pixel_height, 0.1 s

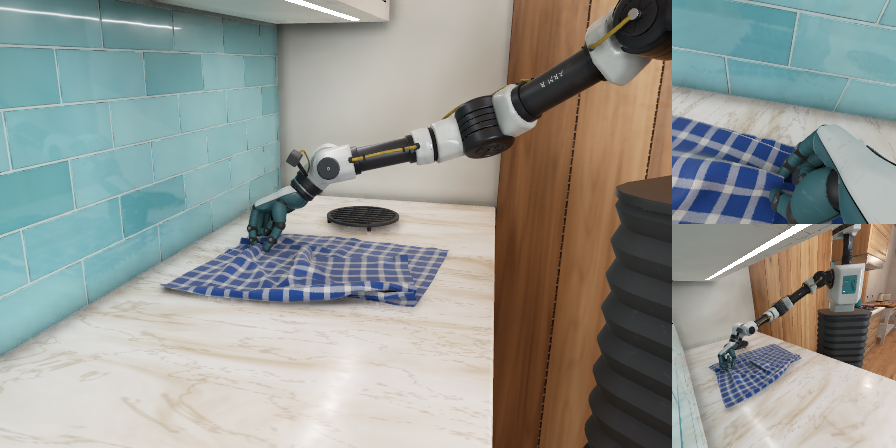R -153 362 1104, -21 89 -40, -88 1 48, 1, tips 15 35 123, 16 60 124, 7 43 68, -9 40 61, -21 39 56. Camera 376, 0 27 96, 100 0 0

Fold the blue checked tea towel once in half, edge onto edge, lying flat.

R261245013500500500511t500491502i499504501m500500506r499501504l500499504
